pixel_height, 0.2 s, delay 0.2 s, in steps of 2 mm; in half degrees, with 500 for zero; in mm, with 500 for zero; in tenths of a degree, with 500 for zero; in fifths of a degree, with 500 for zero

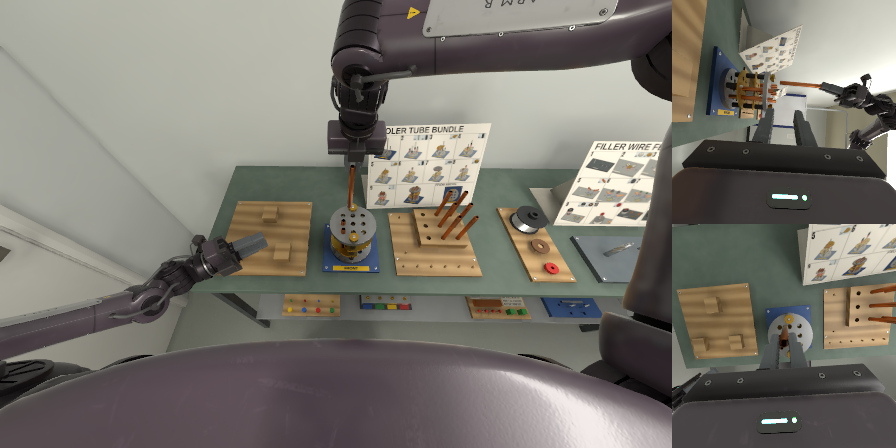R 40 367 411, 0 97 24, 100 0 -1, 13. L -196 511 289, 88 0 48, 0 -100 0, 28. Base. Head 0 56. Camera 1562, 0 83 56, 100 0 0

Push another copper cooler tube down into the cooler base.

R344175584500500501495 L260240525500500500500 B500500500
